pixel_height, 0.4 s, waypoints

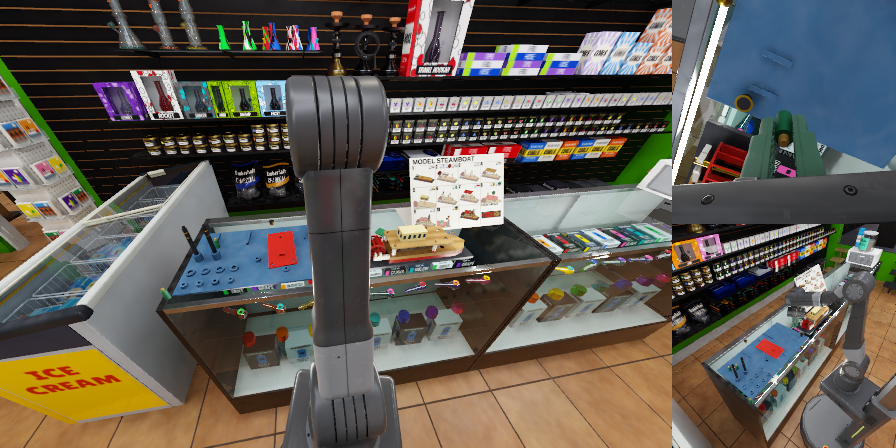R 9 454 592, -1 100 0, -63 -1 78, 13. Head 4 36. Camera 579, 0 59 81, 100 0 0

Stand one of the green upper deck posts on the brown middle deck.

R382217152500500499494 E501500
